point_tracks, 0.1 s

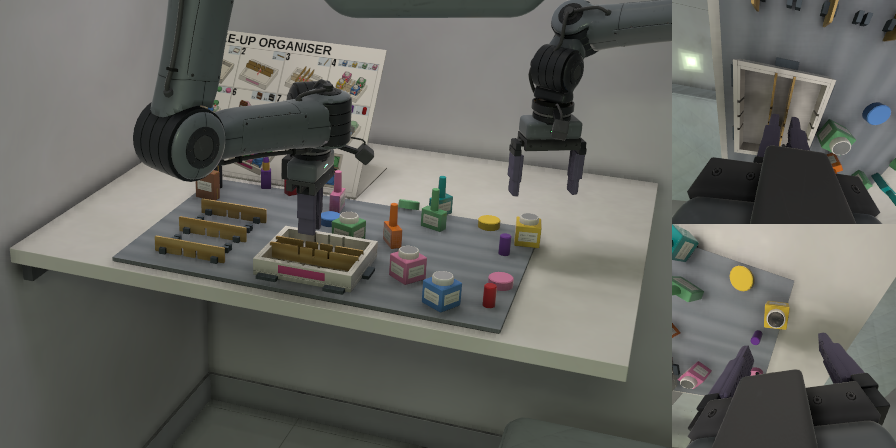R 356 -65 1772, -3 92 40, 99 -3 14, 94. L -44 0 1713, -3 91 41, 33 -37 87, 16. Base. Camera 767, 3 -92 -40
0: (550.3, 118.6, 1.723)
1: (510.4, 186.3, 1.763)
2: (574.2, 184.5, 1.780)
10: (310.2, 155.2, 1.664)
11: (312.3, 219.2, 1.728)
12: (304.8, 227.2, 1.697)
base: (0.000, 0.000, 0.000)

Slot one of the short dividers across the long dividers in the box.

0: (550.6, 118.8, 1.723)
1: (510.7, 186.6, 1.763)
2: (574.5, 184.7, 1.779)
10: (288.6, 152.0, 1.660)
11: (291.5, 216.4, 1.724)
12: (283.7, 224.3, 1.693)
